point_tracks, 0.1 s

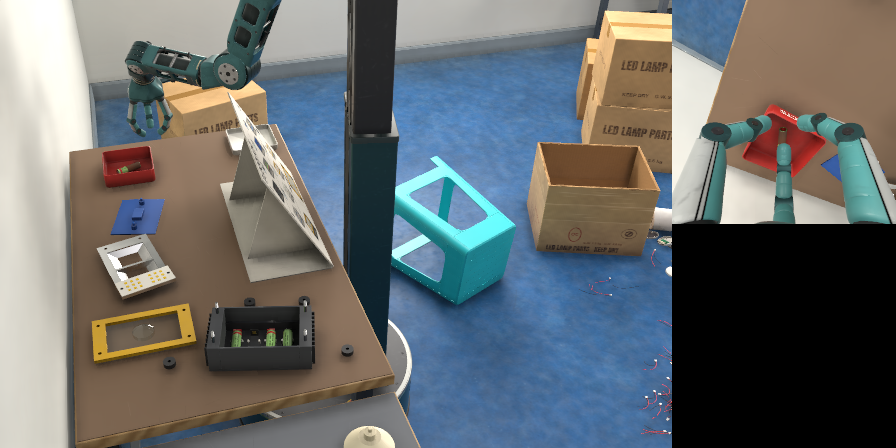R -498 -258 2089, -1 81 58, 28 56 -78, 36, tips 0 -26 152, 23 13 152, -23 13 152. Base. Camera 1117, 0 -81 -58
0: (144.2, 86.2, 2.019)
1: (149.1, 122.3, 2.111)
2: (151.0, 132.0, 2.067)
3: (0.000, -0.026, 0.152)
4: (0.023, 0.013, 0.152)
5: (-0.023, 0.013, 0.152)
base: (0.000, 0.000, 0.000)

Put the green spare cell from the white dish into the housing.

0: (163.0, 73.6, 2.046)
1: (171.0, 109.4, 2.139)
2: (166.1, 119.1, 2.093)
